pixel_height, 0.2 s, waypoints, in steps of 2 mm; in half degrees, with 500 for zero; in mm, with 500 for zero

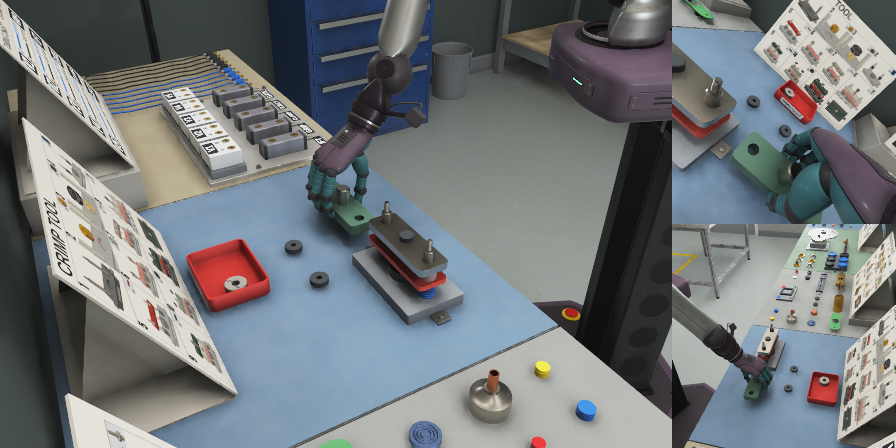R -7 571 902, 0 100 0, -82 0 -58, 44, tips 16 18 124, 21 77 126, 4 76 125, -12 74 122, -28 87 110. Camera 1401, -2 56 83, 100 4 0

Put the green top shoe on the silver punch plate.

R346172449500500500485t503541485i499475494m500486496r500494498l500500500
